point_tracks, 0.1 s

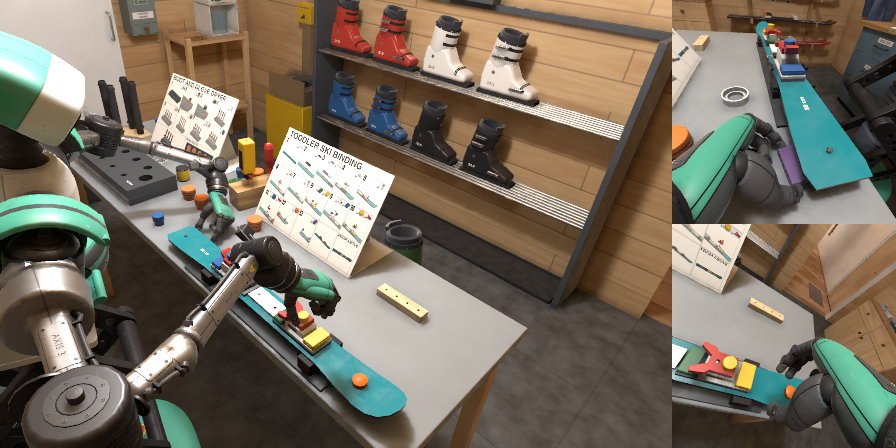R -51 174 893, -4 83 56, 86 -26 44, 41, tips 15 19 124, 24 74 126, 6 75 125, -10 41 66, -21 39 59. L -385 37 1365, -47 88 -1, -75 -40 52, 34, tips 15 -13 124, 15 -78 125, 6 -44 66, -10 -41 58, -21 -40 53. Base. Camera 817, 5 -83 -55
0: (309.3, 265.4, 0.826)
1: (294.4, 319.2, 0.880)
2: (322.4, 308.3, 0.907)
3: (0.015, 0.019, 0.124)
4: (0.024, 0.074, 0.126)
5: (0.006, 0.075, 0.125)
6: (-0.010, 0.041, 0.066)
7: (-0.021, 0.039, 0.059)
10: (223.2, 199.6, 1.366)
11: (198.5, 232.0, 1.379)
12: (209.6, 239.5, 1.351)
13: (0.015, -0.013, 0.124)
14: (0.015, -0.078, 0.125)
15: (0.006, -0.044, 0.066)
16: (-0.010, -0.041, 0.058)
17: (-0.021, -0.040, 0.053)
base: (0.000, 0.000, 0.000)

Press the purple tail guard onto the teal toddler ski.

0: (309.1, 265.3, 0.826)
1: (294.2, 319.2, 0.880)
2: (322.2, 308.3, 0.907)
5: (0.006, 0.074, 0.125)
6: (-0.010, 0.040, 0.065)
10: (222.9, 198.6, 1.363)
11: (201.2, 232.5, 1.378)
12: (209.3, 237.9, 1.357)
13: (0.016, -0.028, 0.122)
14: (0.016, -0.063, 0.123)
15: (0.006, -0.044, 0.064)
17: (-0.021, -0.041, 0.052)
